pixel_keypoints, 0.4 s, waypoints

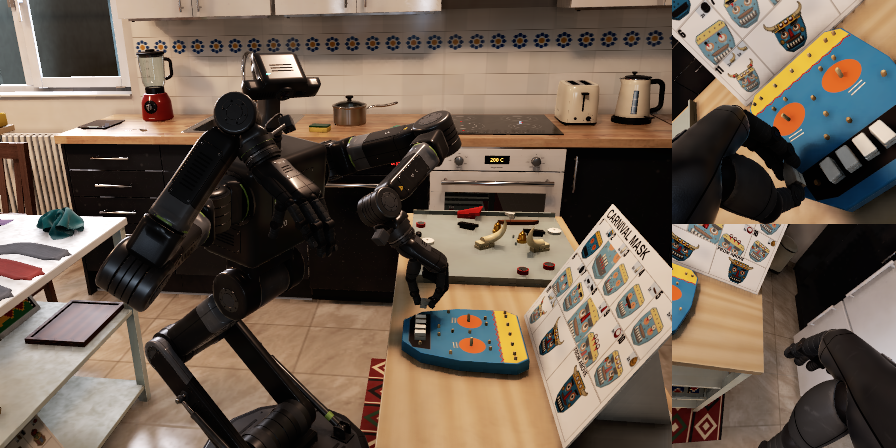R -57 24 989, 3 94 34, 83 17 -54, 96, tips 15 -12 123, 21 106 124, 4 106 125, -13 107 122, -28 104 102. L 192 159 1266, 3 94 35, -97 -5 22, 12, tips 16 -28 125, 24 -57 126, 6 -53 126, -10 -43 55, -22 -42 51. Base. Camera 651, -3 -94 -34

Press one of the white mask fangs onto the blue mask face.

R462415501438511501493531501 L589539492583618490593618494t500488497i499506498m500504498r500500500l500500500 B500500499
